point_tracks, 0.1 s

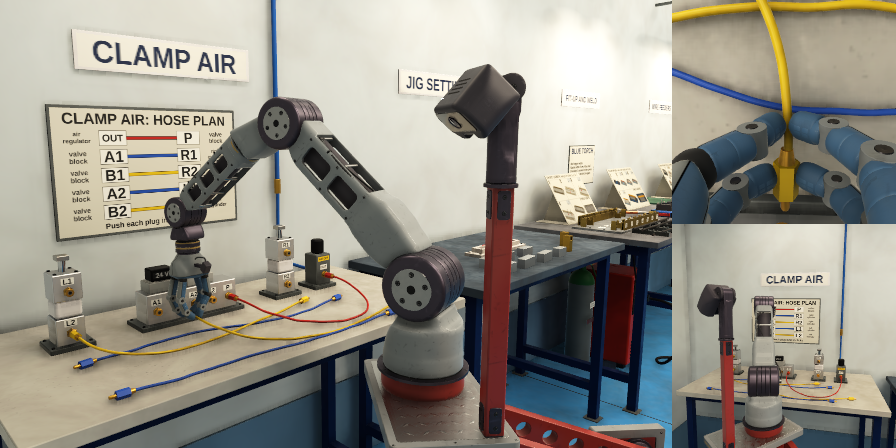R -359 218 1371, 3 99 12, -69 11 -71, 1, tips 18 -6 148, 18 11 147, -18 14 145, -18 -12 145. Base. Camera 474, -1 -99 -15
0: (188.0, 263.2, 1.356)
1: (194.7, 309.5, 1.378)
2: (187.3, 311.4, 1.363)
3: (0.018, -0.006, 0.148)
4: (0.018, 0.011, 0.147)
5: (-0.018, 0.014, 0.145)
6: (-0.018, -0.012, 0.145)
base: (0.000, 0.000, 0.000)

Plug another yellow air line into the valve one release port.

0: (185.7, 262.0, 1.366)
1: (192.5, 308.1, 1.387)
2: (185.4, 309.9, 1.373)
3: (0.019, 0.032, 0.120)
4: (0.018, -0.036, 0.109)
5: (-0.018, -0.030, 0.114)
6: (-0.018, 0.030, 0.114)
